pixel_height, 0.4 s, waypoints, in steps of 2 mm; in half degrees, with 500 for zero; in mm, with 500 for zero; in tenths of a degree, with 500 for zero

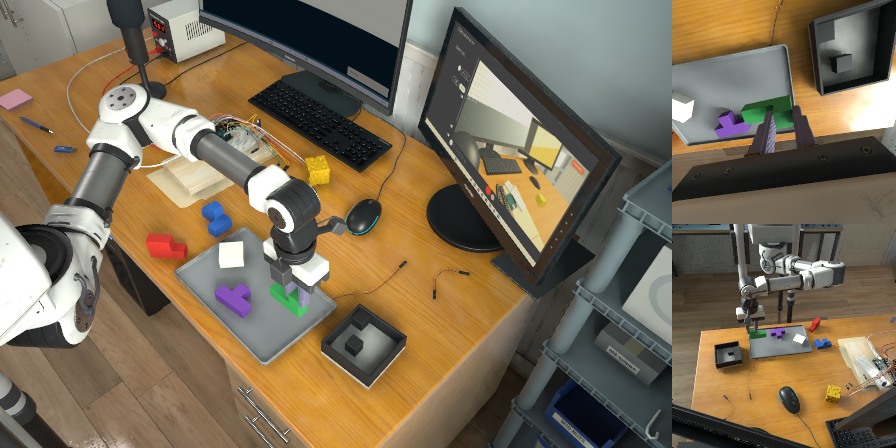R -55 800 584, 0 100 0, 74 0 -67, 24. Base. Camera 1661, 1 73 69, 100 -2 0

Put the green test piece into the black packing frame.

R362341429501498499488 B500500500
